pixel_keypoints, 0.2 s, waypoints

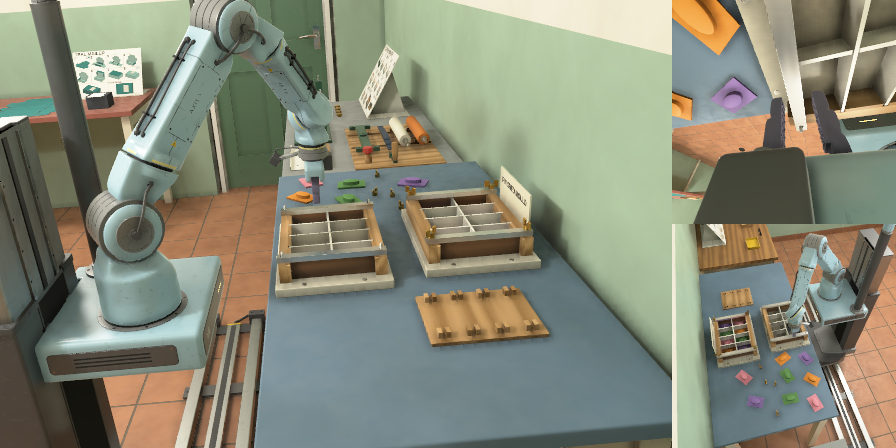R -47 -73 1466, 5 92 39, 6 39 -92, 28. Base. Camera 603, -7 -92 -39

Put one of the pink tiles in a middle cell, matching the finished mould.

R476380501479448501479458501 B500519500
